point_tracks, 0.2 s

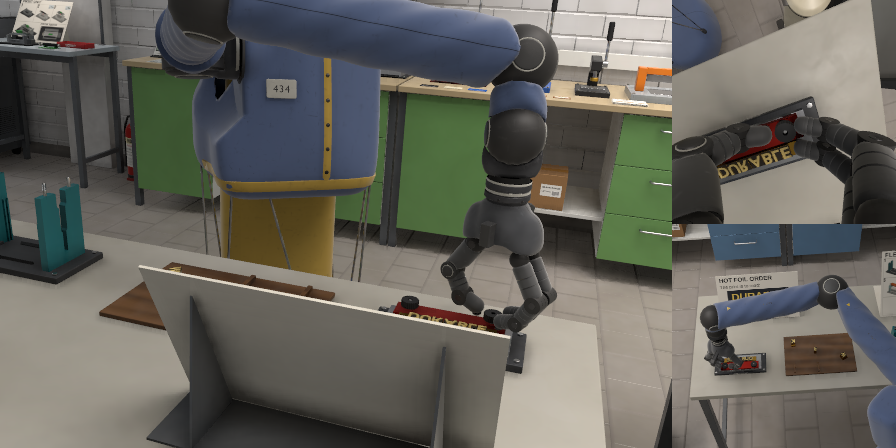R 220 133 939, -4 94 34, 74 26 -62, 25, tips 0 -26 158, 15 21 159, -15 23 160. Base. Camera 1358, 4 -94 -35
0: (500.4, 237.7, 0.897)
1: (476.1, 310.9, 0.953)
2: (504.3, 321.9, 0.925)
3: (0.000, -0.026, 0.158)
4: (0.015, 0.021, 0.159)
5: (-0.015, 0.023, 0.160)
base: (0.000, 0.000, 0.000)

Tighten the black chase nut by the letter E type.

0: (501.7, 236.8, 0.898)
1: (473.1, 312.2, 0.946)
2: (508.8, 318.4, 0.932)
3: (0.000, -0.027, 0.158)
4: (0.015, 0.026, 0.159)
5: (-0.015, 0.025, 0.160)
base: (0.000, 0.000, 0.001)
